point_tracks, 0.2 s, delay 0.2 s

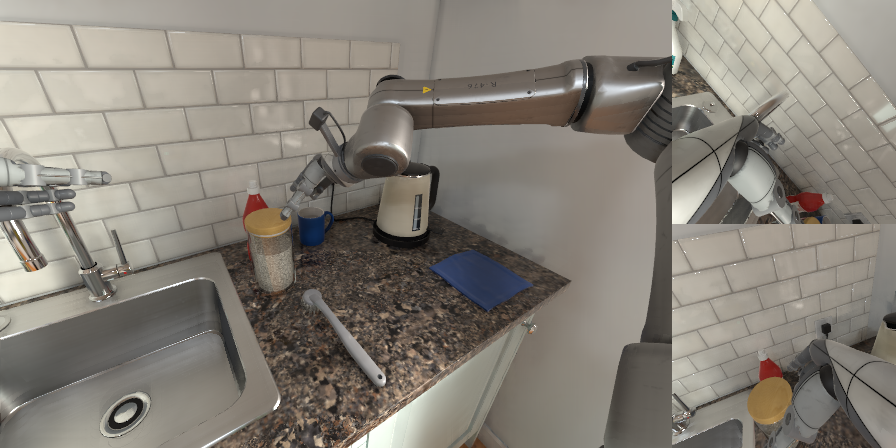R -91 -52 554, -73 59 35, 4 -47 88, 73, tips 9 -10 133, 15 112 134, 7 47 80, -11 43 71. L -345 -58 377, 49 -17 85, 85 -9 -51, 104, tips 9 10 133, 25 -112 135, 7 -113 135, -11 -113 131. Camera 466, 0 -88 -48
0: (333.3, 155.2, 0.512)
1: (283.9, 206.3, 0.513)
2: (292.7, 187.8, 0.595)
3: (0.009, -0.010, 0.133)
4: (0.015, 0.112, 0.134)
5: (0.007, 0.047, 0.080)
6: (-0.011, 0.043, 0.071)
10: (-80.7, 184.9, 0.275)
11: (95.9, 171.0, 0.346)
12: (59.8, 186.8, 0.409)
13: (0.009, 0.010, 0.133)
14: (0.025, -0.112, 0.135)
15: (0.007, -0.113, 0.135)
16: (-0.011, -0.113, 0.131)

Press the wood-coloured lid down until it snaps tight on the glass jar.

0: (378.0, 142.0, 0.533)
1: (325.8, 185.8, 0.527)
2: (327.9, 170.0, 0.609)
3: (0.008, -0.010, 0.133)
4: (0.016, 0.113, 0.134)
10: (-77.5, 184.7, 0.277)
11: (97.5, 171.0, 0.348)
12: (61.4, 186.9, 0.411)
